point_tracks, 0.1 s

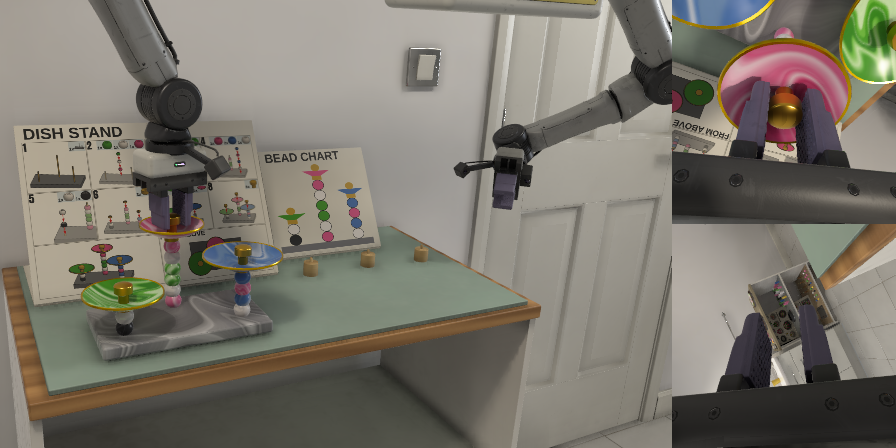R 333 -55 1386, -28 66 -70, 8 74 66, 26. L -248 -10 1049, -5 95 29, -73 16 -66, 25. Base. Camera 1304, 5 -96 -29
0: (509.2, 159.8, 1.470)
1: (503.5, 186.6, 1.371)
2: (501.7, 204.2, 1.402)
10: (168.8, 137.2, 1.014)
11: (156.7, 218.6, 1.034)
12: (183.1, 214.0, 1.063)
base: (0.000, 0.000, 0.000)

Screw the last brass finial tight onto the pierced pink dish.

0: (509.3, 159.8, 1.470)
1: (503.6, 186.7, 1.371)
2: (501.8, 204.3, 1.401)
10: (168.6, 137.2, 1.014)
11: (163.1, 216.5, 1.046)
12: (176.7, 216.1, 1.051)
